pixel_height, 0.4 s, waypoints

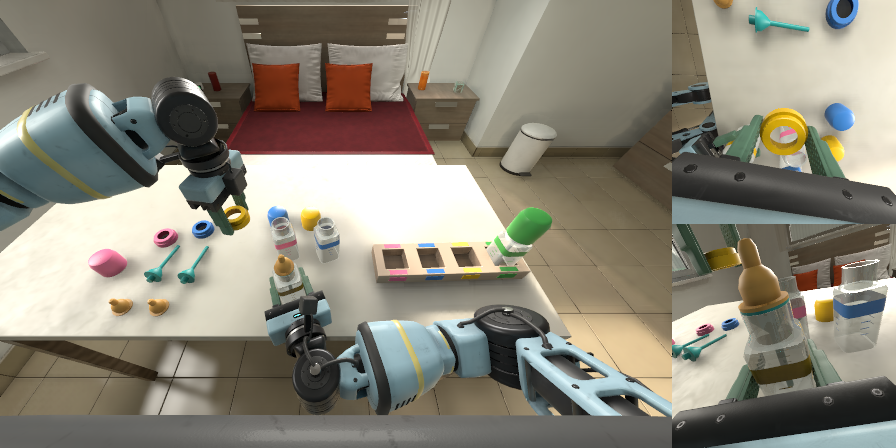R -103 459 248, -37 17 91, 93 0 37, 51. L -203 347 324, 0 100 0, 19 0 98, 54. Base. Head 0 49. Camera 512, 0 75 66, 100 0 0

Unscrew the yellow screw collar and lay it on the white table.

R287278053500500500489 L222213079501500500491 B500500500
